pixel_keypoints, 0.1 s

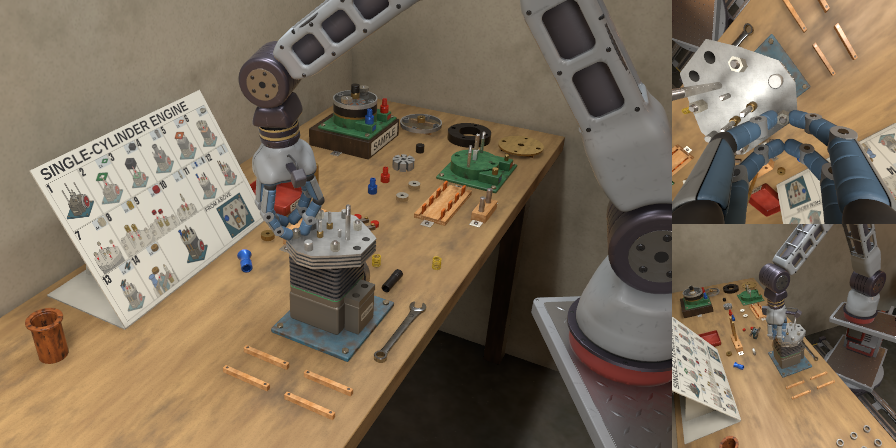R -71 -1 1109, 8 84 54, -92 27 -28, 9, tips 18 -13 147, 18 12 146, -18 7 145, -18 -7 145. Base. Camera 761, 0 -86 -52

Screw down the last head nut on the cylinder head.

R444402497462493502444506495t500499500i500501500m500500499r500500499 B500500500
